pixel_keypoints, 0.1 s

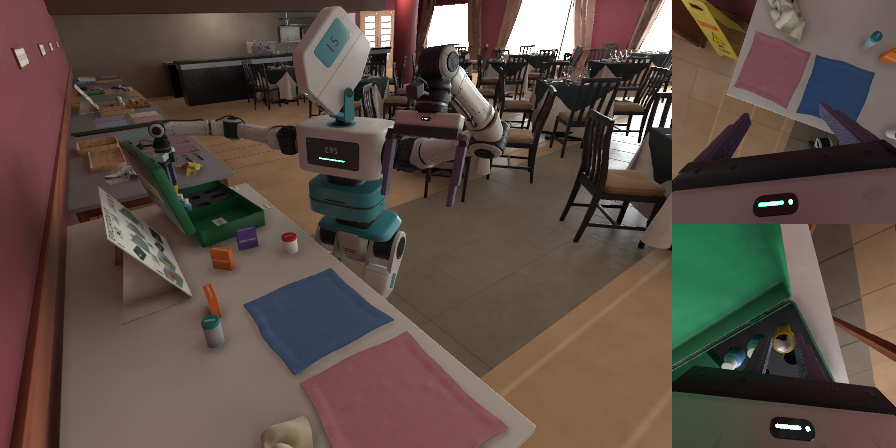R -719 -159 1590, 4 88 48, -4 -48 88, 39. L 169 -61 754, -11 97 22, -87 -20 44, 128. Base. Camera 1500, -3 -88 -48

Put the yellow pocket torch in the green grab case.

R330408502336450505340443498 L589368500 B500500500
